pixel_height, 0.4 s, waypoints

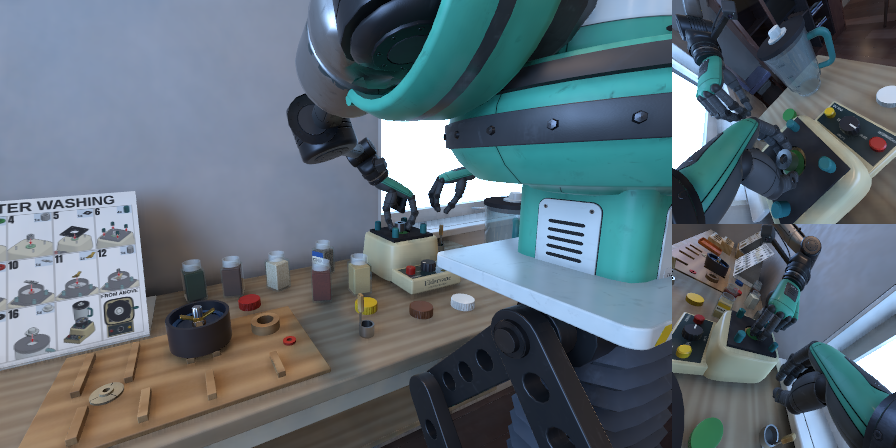R 305 193 942, -26 96 2, -96 -26 6, 10, tips 15 35 124, 21 59 125, 4 60 125, -12 60 122, -27 62 109. L 167 220 867, -1 100 0, -98 -1 -21, 30, tips 16 -23 124, 24 -68 125, 6 -68 125, -10 -43 56, -22 -42 51. Base. Camera 343, -1 24 97, 100 3 0

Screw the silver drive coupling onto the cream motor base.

R441207150500500500501t500500500i500500500m500500500r500500500l500500500 L399224122500500499510t499504500i499494500m500492500r500502508l500502506 B500500500
